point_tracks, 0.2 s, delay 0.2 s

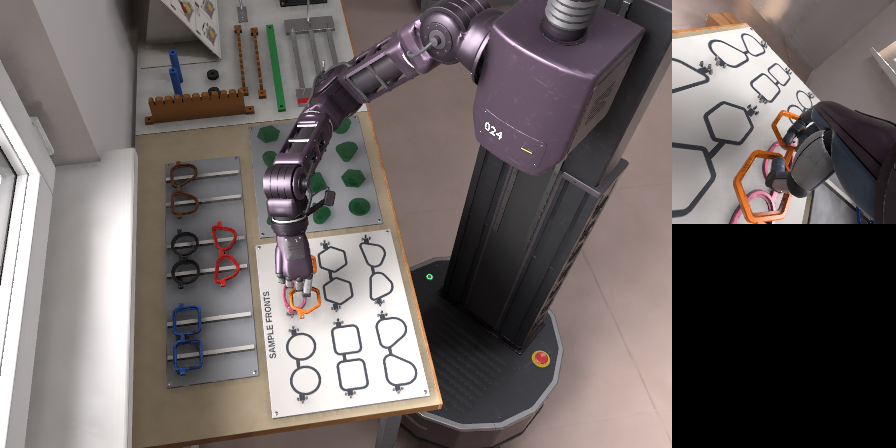R -61 109 1252, -2 58 81, 17 80 -57, 11, tips 15 22 91, 14 55 92, 5 38 55, -8 36 48, -18 35 44. Base. Camera 1119, 1 -58 -82
0: (300.4, 246.3, 1.155)
1: (300.6, 275.2, 1.261)
2: (303.0, 289.7, 1.244)
3: (0.015, 0.022, 0.091)
4: (0.014, 0.055, 0.092)
5: (0.005, 0.038, 0.055)
6: (-0.008, 0.036, 0.048)
7: (-0.018, 0.035, 0.044)
base: (0.000, 0.000, 0.000)

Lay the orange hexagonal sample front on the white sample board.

0: (328.4, 235.1, 1.182)
1: (326.8, 266.9, 1.286)
2: (328.6, 275.8, 1.274)
3: (0.015, 0.025, 0.090)
4: (0.016, 0.050, 0.090)
